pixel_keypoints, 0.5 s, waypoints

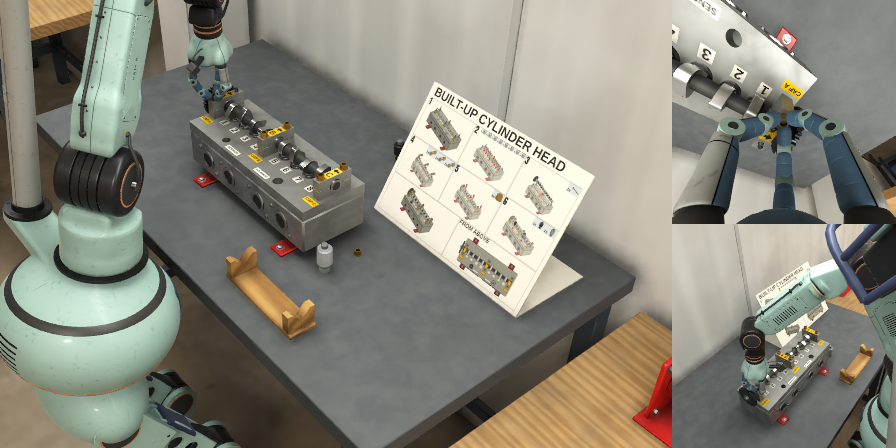R -267 -287 1927, -2 74 67, -70 -49 53, 8, tips 0 -13 146, 10 5 147, -10 6 147. Base. Camera 1988, 1 -78 -62

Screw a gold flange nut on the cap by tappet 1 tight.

R374232500376307500380300499t500508496i489494494m511494494 B500500500
